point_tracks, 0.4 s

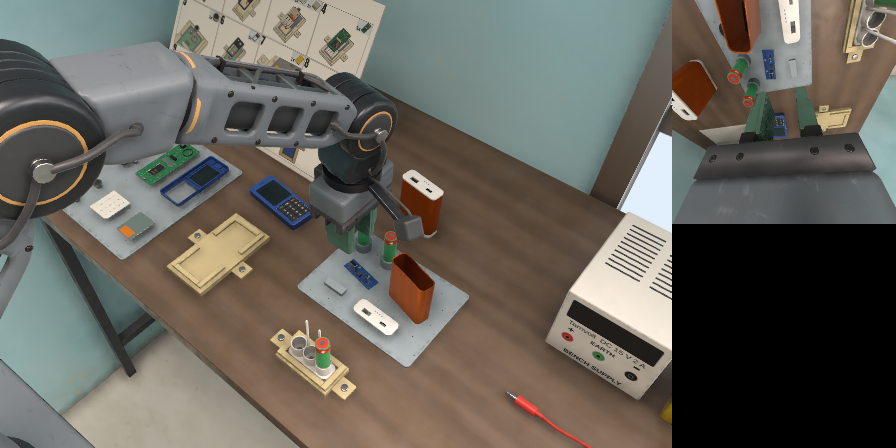R 19 9 798, 0 66 75, -66 56 -50, 29. Camera 732, -1 -66 -75
0: (351.3, 161.3, 0.708)
1: (361.7, 219.3, 0.810)
2: (337.2, 240.8, 0.786)

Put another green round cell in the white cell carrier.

0: (363.4, 134.1, 0.769)
1: (371.8, 190.9, 0.871)
2: (349.4, 210.2, 0.847)
